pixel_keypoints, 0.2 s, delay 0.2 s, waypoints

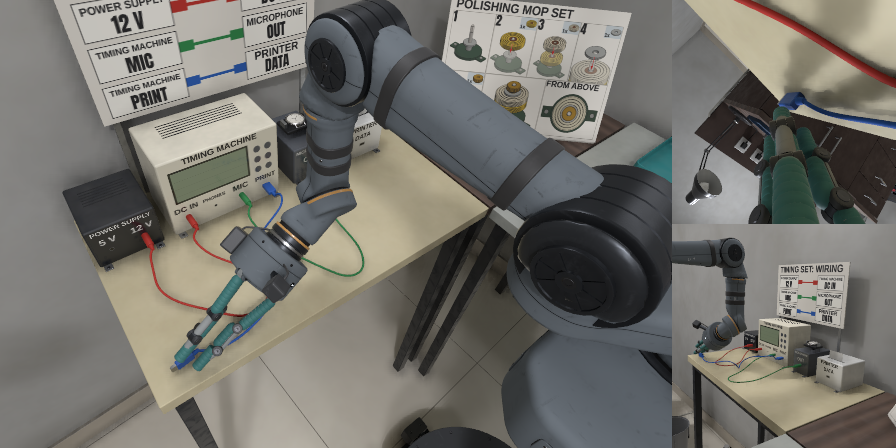R -206 185 611, -65 76 -7, 29 33 90, 20. Camera 633, 7 -66 -75

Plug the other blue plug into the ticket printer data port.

R411596507349690507365692507
